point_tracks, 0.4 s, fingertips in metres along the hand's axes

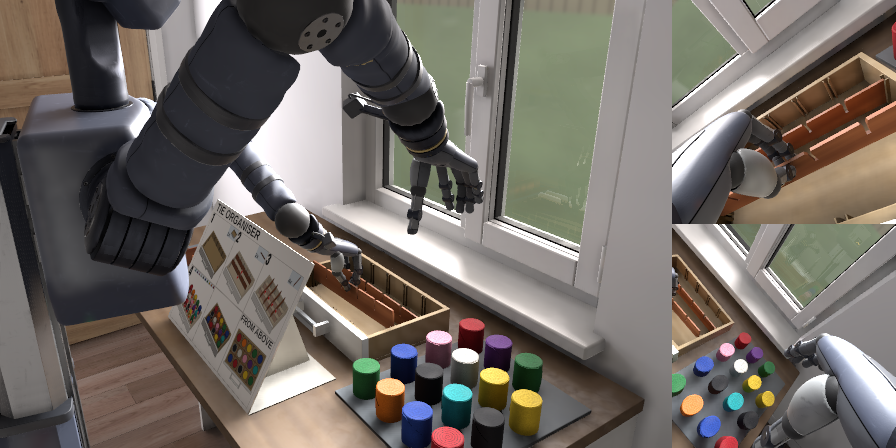R 147 -14 939, 1 93 38, 63 -30 71, 96, tips 15 -12 123, 21 106 124, 4 106 125, -13 107 122, -28 104 102. L 31 139 1421, 15 91 38, -81 34 -49, 0, tips 15 -41 123, 24 -53 125, 6 -54 124, -10 -43 56, -22 -42 51. Camera 753, -2 -93 -38
0: (437.1, 135.4, 0.894)
1: (412.2, 225.4, 0.898)
2: (452.6, 203.0, 0.981)
3 thumb: (0.015, -0.012, 0.123)
4 index: (0.021, 0.106, 0.124)
5 middle: (0.004, 0.106, 0.125)
6 ring: (-0.013, 0.107, 0.122)
7 little: (-0.028, 0.104, 0.102)
10: (340.8, 236.3, 1.376)
11: (345.0, 285.8, 1.416)
12: (352.0, 282.4, 1.426)
13 thumb: (0.015, -0.041, 0.123)
14 index: (0.024, -0.053, 0.125)
15 middle: (0.006, -0.054, 0.124)
16 ring: (-0.010, -0.043, 0.056)
17 little: (-0.022, -0.042, 0.051)

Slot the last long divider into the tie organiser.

0: (437.1, 135.4, 0.894)
1: (412.1, 225.3, 0.898)
2: (452.6, 203.0, 0.981)
10: (340.5, 237.5, 1.377)
11: (345.0, 286.9, 1.418)
12: (352.0, 283.5, 1.428)
13 thumb: (0.021, -0.078, 0.102)
14 index: (0.019, -0.031, 0.114)
15 middle: (0.004, -0.036, 0.114)
